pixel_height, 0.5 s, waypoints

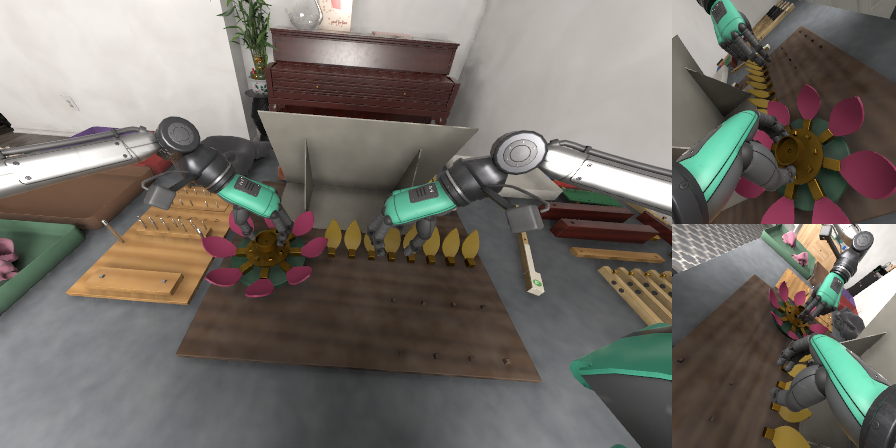R 127 315 262, 0 100 0, -99 0 12, 33, tips 15 23 125, 24 71 126, 6 71 125, -10 40 66, -21 40 59. L -124 354 309, 0 100 1, -100 0 0, 39, tips 11 -21 124, 23 -77 126, 7 -73 126, -10 -43 56, -22 -41 51. Base. Camera 431, 4 70 71, 100 -6 0

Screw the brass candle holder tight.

R394247116500500500501t500499500i500500500r500500499l500500500 L264238076500500500518t503509501i501493500m500489499r500501504l501502505 B500500500
